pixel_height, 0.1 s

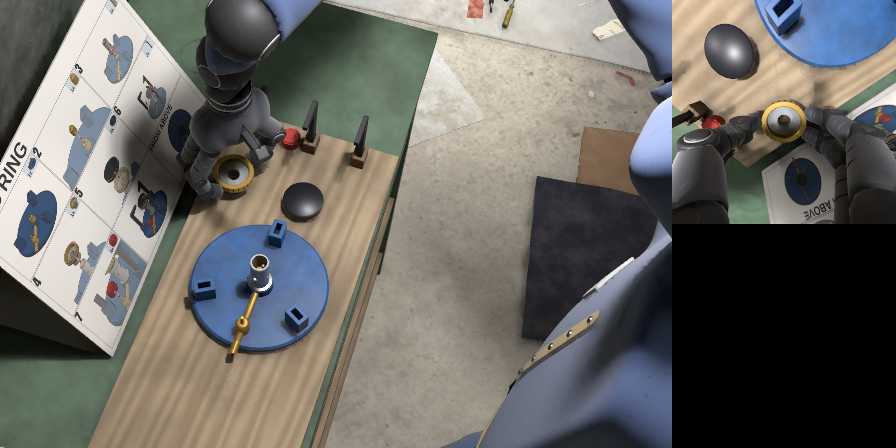R -65 1378 832, 1 100 0, -86 0 -51, 52, tips 0 -39 176, 15 36 177, -15 34 178. Camera 1428, 5 88 48, 100 -6 0

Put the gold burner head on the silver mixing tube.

R232169050500500500483t500514497i500491499m500493498
